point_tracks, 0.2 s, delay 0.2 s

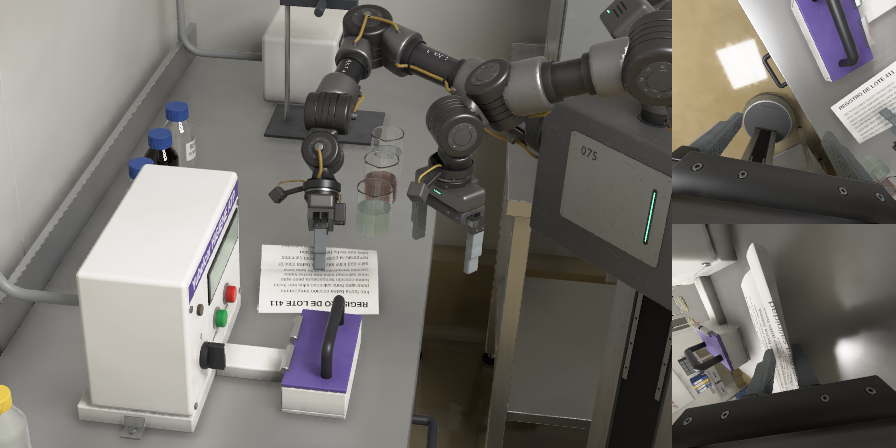R -30 74 2024, -3 98 -20, 0 20 98, 25. L 168 36 1738, -2 86 51, -60 -42 68, 110. Camera 1135, 3 -86 -51
0: (320.5, 199.3, 2.048)
1: (318.3, 262.0, 2.002)
2: (318.6, 266.1, 2.046)
10: (449.2, 178.4, 1.677)
11: (416.1, 228.7, 1.782)
12: (472.1, 265.1, 1.694)

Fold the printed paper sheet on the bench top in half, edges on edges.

0: (320.6, 191.9, 2.010)
1: (318.5, 261.2, 1.970)
2: (319.4, 255.7, 2.067)
10: (449.5, 179.0, 1.676)
11: (416.2, 229.2, 1.781)
12: (472.3, 265.7, 1.693)
